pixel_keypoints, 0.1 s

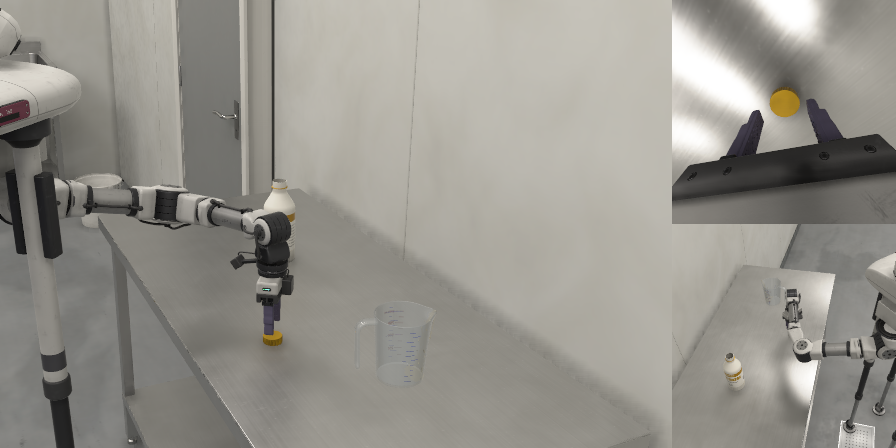R -142 219 1813, -3 94 35, 14 -34 93, 58. Camera 899, 3 -93 -35

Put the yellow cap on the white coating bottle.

R436581502432666502439641502
